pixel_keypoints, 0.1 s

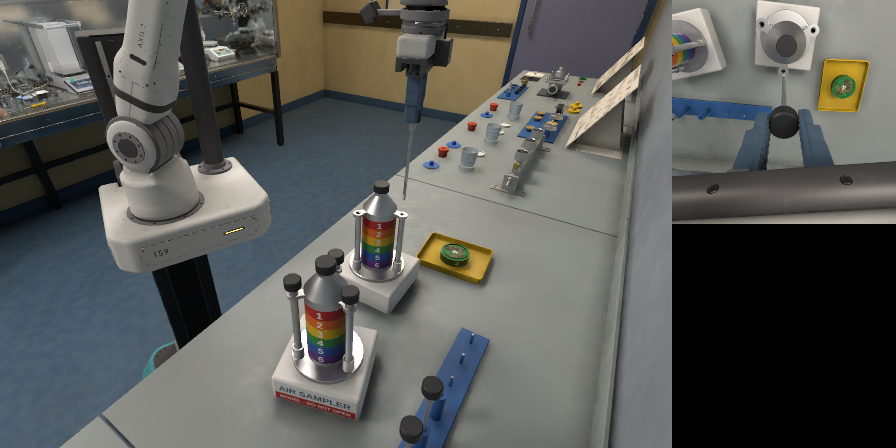R 130 -187 640, 0 83 56, 40 -51 76, 25. Base. Camera 613, 0 -83 -56

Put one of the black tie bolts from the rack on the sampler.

R584225509573347511578336505 B500500500
